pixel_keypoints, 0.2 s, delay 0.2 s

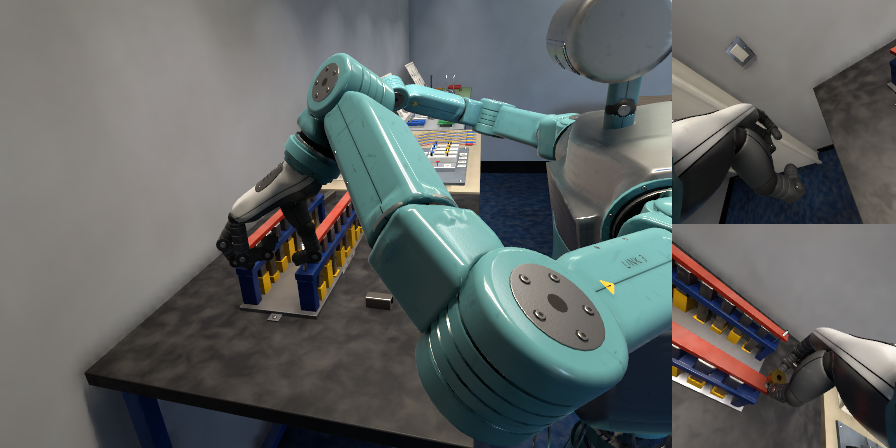R 58 -150 1174, 9 92 39, -90 -10 43, 10, tips 15 28 124, 16 62 125, 6 45 63. L -75 56 523, 8 92 39, 100 -9 2, 28, tips 16 -17 107, 17 -76 108, 6 -44 74. Base. Camera 502, -8 -92 -39

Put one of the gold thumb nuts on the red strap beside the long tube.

R517354501523419503517418499t503518494i502483494m500500500 L424425500t500500500i500500500m500500499 B500500500
